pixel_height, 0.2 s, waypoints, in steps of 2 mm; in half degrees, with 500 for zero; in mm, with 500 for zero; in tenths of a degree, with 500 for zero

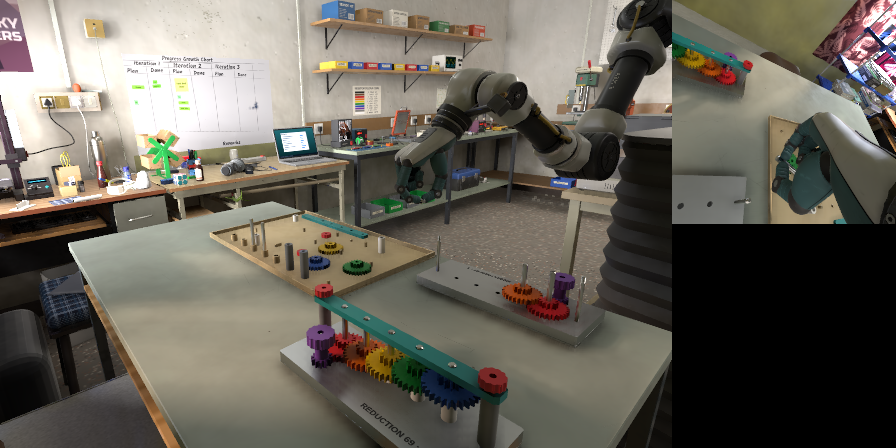R 143 185 697, -1 100 -4, -96 -2 -27, 0, tips 18 36 107, 19 54 108, 7 45 65, -10 42 57, -22 41 52. Base. Camera 1160, -1 30 95, 100 3 0

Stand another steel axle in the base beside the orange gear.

R419204488496499502500t500504498i501497498m500500500r500499501l500500500 B500500500
